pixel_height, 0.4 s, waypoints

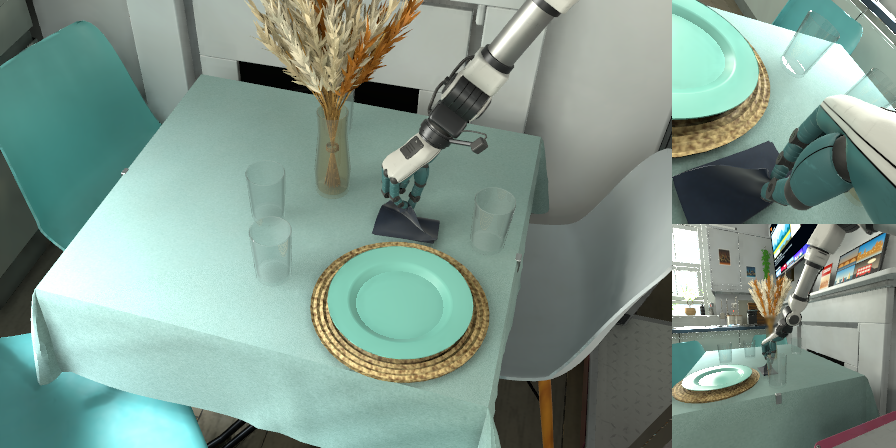R 131 1000 1069, -1 100 0, -93 -1 -37, 0, tips 20 34 126, 20 48 120, 6 44 74, -10 40 66. Camera 1046, 0 70 71, 100 0 0

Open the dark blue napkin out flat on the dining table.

R433123178500500500500t500504499i500495497m500500501r500500500
